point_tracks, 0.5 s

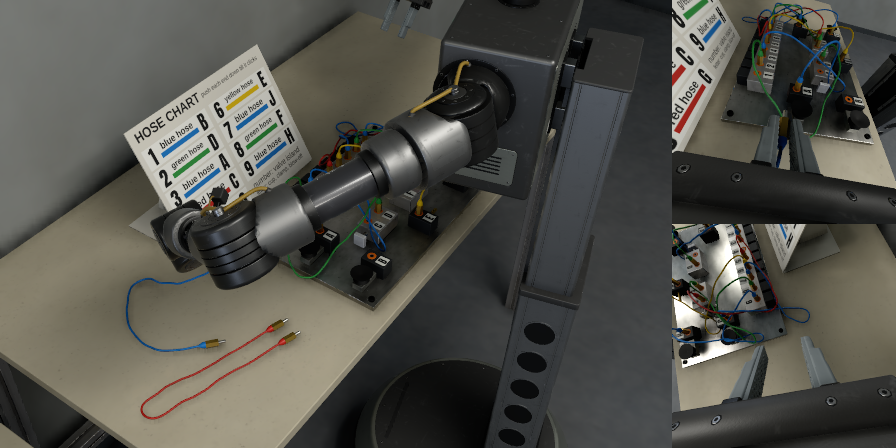R 138 -463 1997, -39 90 22, -75 -44 49, 40. L -151 22 1620, 51 -7 85, 80 41 -44, 13. Base. Camera 1232, 1 -74 -67
0: (413.5, -20.1, 1.971)
1: (403.1, 32.5, 1.982)
2: (383.1, 24.1, 2.011)
10: (217.5, 239.8, 1.517)
11: (263.5, 237.8, 1.613)
12: (250.4, 230.6, 1.627)
base: (0.000, 0.000, 0.000)

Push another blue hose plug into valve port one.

0: (413.4, -20.1, 1.971)
1: (402.9, 32.6, 1.982)
2: (383.0, 24.2, 2.012)
10: (228.2, 177.2, 1.515)
11: (269.9, 203.6, 1.603)
12: (262.3, 196.2, 1.619)
